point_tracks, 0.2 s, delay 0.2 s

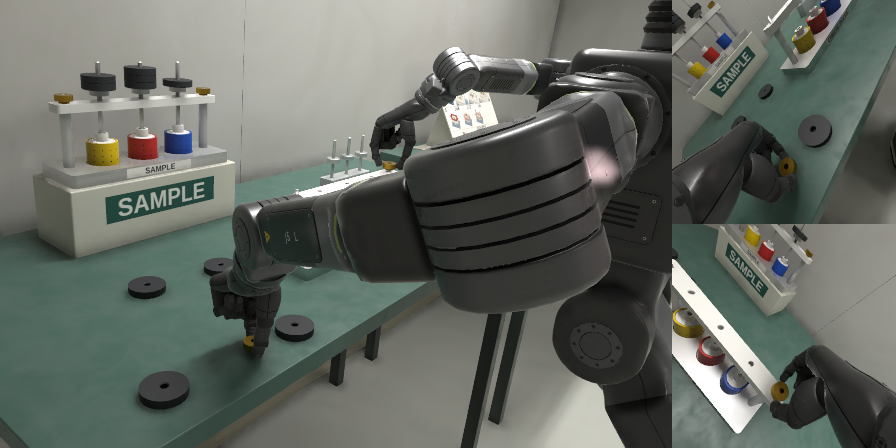R 112 -130 1154, -9 93 35, -93 -20 30, 19, tips 14 23 124, 16 69 125, 7 45 70, -10 42 62, -22 41 56. L -107 152 733, -9 93 34, 39 35 -85, 12, tips 15 -28 124, 15 -65 125, 7 -45 63, -10 -43 56, -22 -42 51. Base. Camera 1272, 9 -93 -35
0: (395.9, 102.8, 1.112)
1: (397.4, 162.4, 1.149)
2: (379.7, 159.3, 1.160)
3: (0.014, 0.023, 0.124)
4: (0.016, 0.069, 0.125)
5: (0.007, 0.045, 0.070)
6: (-0.010, 0.042, 0.062)
7: (-0.022, 0.041, 0.056)
10: (257.2, 254.9, 0.691)
11: (257.0, 344.4, 0.719)
12: (250.6, 331.6, 0.746)
13: (0.015, -0.028, 0.124)
14: (0.015, -0.065, 0.125)
15: (0.007, -0.045, 0.063)
16: (-0.010, -0.043, 0.056)
17: (-0.022, -0.042, 0.051)
base: (0.000, 0.000, 0.000)

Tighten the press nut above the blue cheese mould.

0: (395.9, 102.8, 1.112)
1: (393.8, 161.8, 1.151)
2: (383.3, 159.9, 1.158)
3: (0.000, 0.035, 0.124)
4: (0.030, 0.058, 0.124)
10: (257.2, 254.7, 0.691)
11: (255.8, 341.7, 0.724)
12: (251.8, 333.8, 0.741)
13: (0.016, -0.041, 0.120)
14: (0.017, -0.053, 0.122)
16: (-0.011, -0.043, 0.055)
17: (-0.021, -0.041, 0.051)
